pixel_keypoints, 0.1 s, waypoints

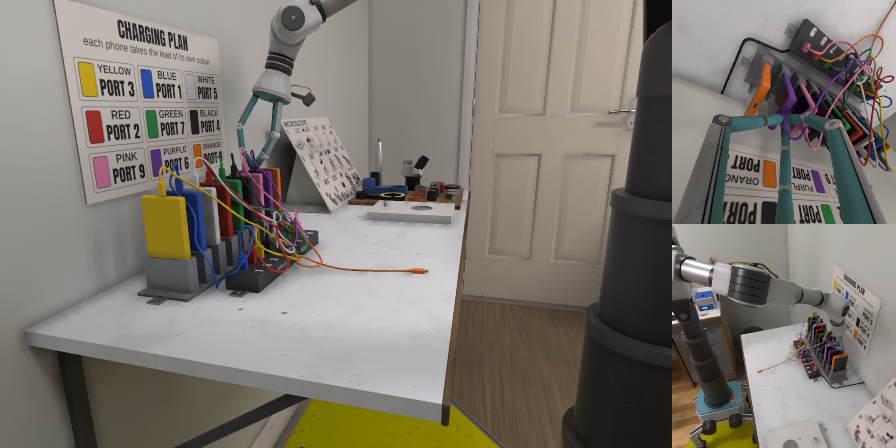R -179 -131 964, -26 96 7, -26 0 -97, 0, tips 0 -7 194, 3 5 199, -3 5 199. Base. Camera 286, -2 -97 -25

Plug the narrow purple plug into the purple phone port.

R431334505427418534411410467t500530486i456472468m544471468 B500500500
